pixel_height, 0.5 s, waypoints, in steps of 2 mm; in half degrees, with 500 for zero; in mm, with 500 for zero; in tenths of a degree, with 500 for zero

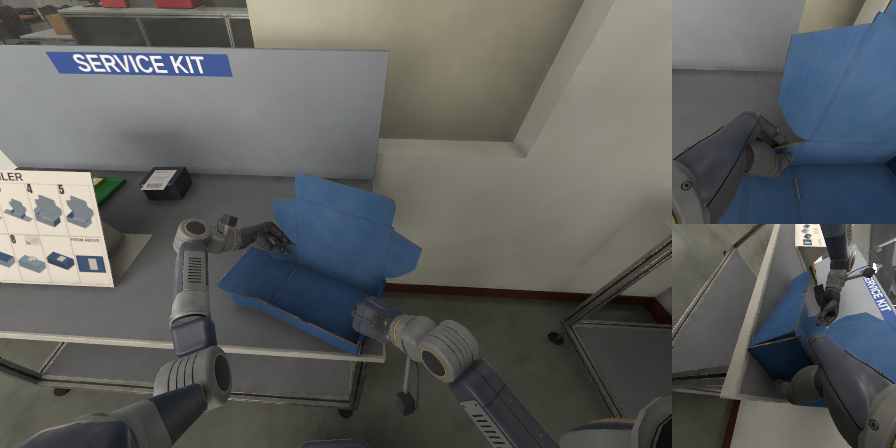R 79 606 276, 9 89 44, -92 -9 38, 6, tips 14 38 124, 21 59 125, 4 59 125, -13 60 121, -28 59 110. L -136 573 475, 74 64 -20, -25 -1 -97, 0, tips 16 -42 124, 20 -54 125, 4 -53 124, -12 -52 121, -29 -50 109. Base. Camera 1476, 0 71 71, 100 0 0

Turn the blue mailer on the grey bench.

R369325431499500500494t501505499i501497499m500499499r500500500l501497499 L286251447499500501500t493472485i499521490m501508496r500503499l501501500 B500500500
